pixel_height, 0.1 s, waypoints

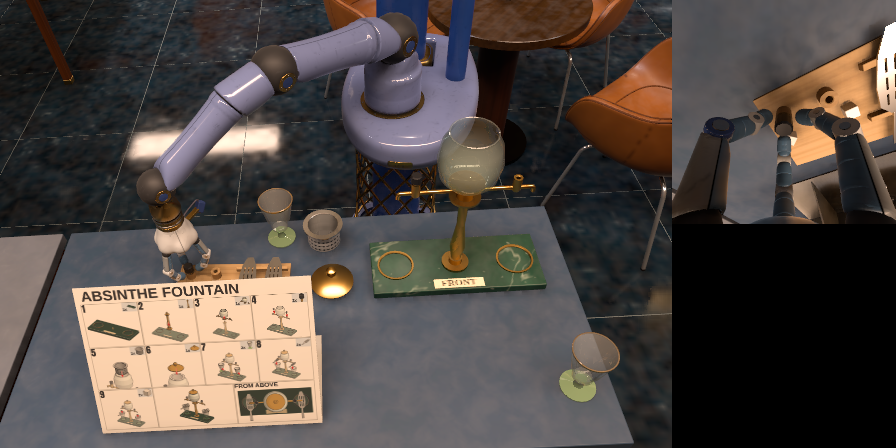R -394 1019 820, 0 100 0, 52 0 -85, 31, tips 0 -24 147, 21 12 146, -20 12 147. Base. Camera 1065, -4 74 68, 100 5 0

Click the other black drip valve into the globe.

R187265046500500500490t500505500i496498500m505497500 B500500500
